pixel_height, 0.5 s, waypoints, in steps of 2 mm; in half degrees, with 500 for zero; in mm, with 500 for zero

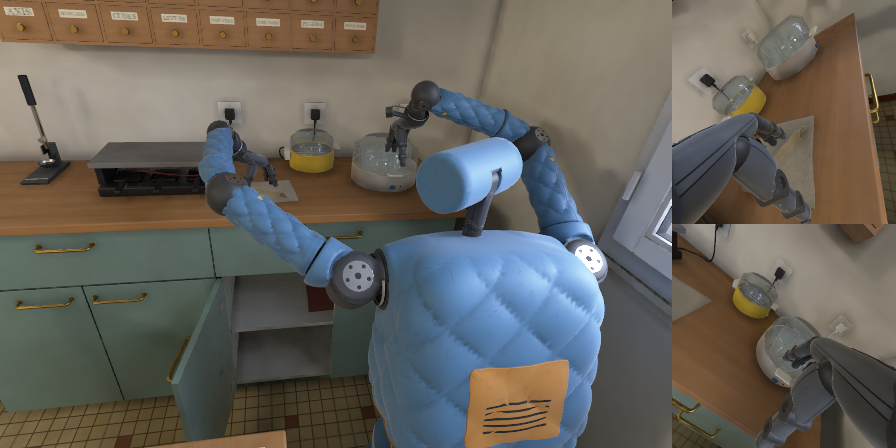R 200 399 1080, 0 100 0, -16 0 99, 96, tips 17 -13 122, 29 106 124, 6 107 125, -18 107 121. L -214 532 1096, 2 100 2, -65 3 -76, 94, tips 17 8 123, 29 -102 125, 6 -104 125, -18 -103 121. Camera 1462, 2 51 86, 100 -5 0

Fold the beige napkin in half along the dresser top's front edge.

R396154532500500500500 L264184466499500500462t500481500i498520500m500522499r502522500
